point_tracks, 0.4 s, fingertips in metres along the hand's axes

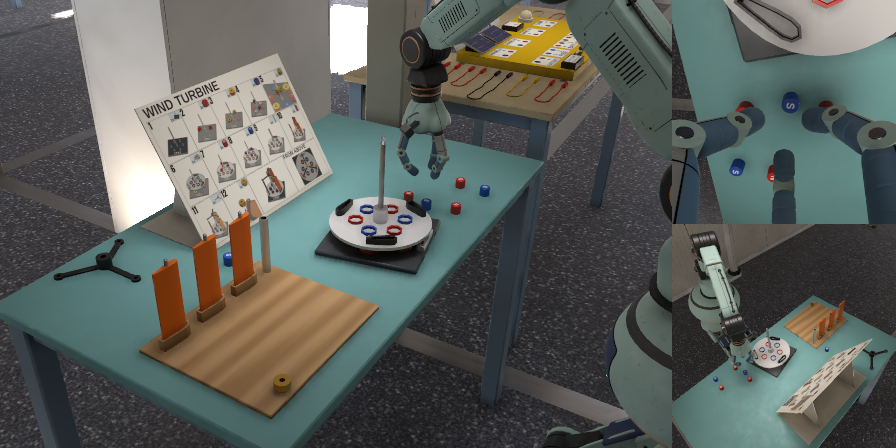R 186 -115 1409, 7 87 49, -49 -39 78, 34, tips 0 -25 147, 21 12 147, -22 13 146. Base. Camera 713, 0 -86 -50
0: (425.3, 111.4, 1.350)
1: (433.9, 171.4, 1.388)
2: (418.2, 162.7, 1.429)
3 thumb: (0.000, -0.025, 0.147)
4 index: (0.021, 0.012, 0.147)
5 middle: (-0.022, 0.013, 0.146)
base: (0.000, 0.000, 0.000)

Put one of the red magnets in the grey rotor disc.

0: (406.1, 121.9, 1.408)
1: (416.2, 179.2, 1.443)
2: (404.2, 170.3, 1.488)
4 index: (0.022, 0.012, 0.147)
5 middle: (-0.021, 0.012, 0.147)
